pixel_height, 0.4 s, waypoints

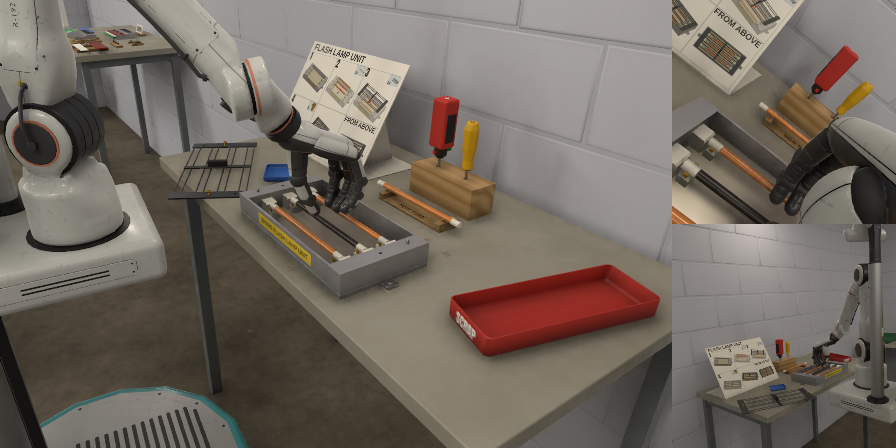R -22 442 934, 7 100 5, 79 -9 60, 19, tips 22 46 176, 30 87 178, 5 86 178, -18 88 173, -39 90 155. Base. Camera 506, 0 46 89, 100 0 0

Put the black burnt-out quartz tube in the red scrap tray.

R323218030500500500499t500500500l500499500
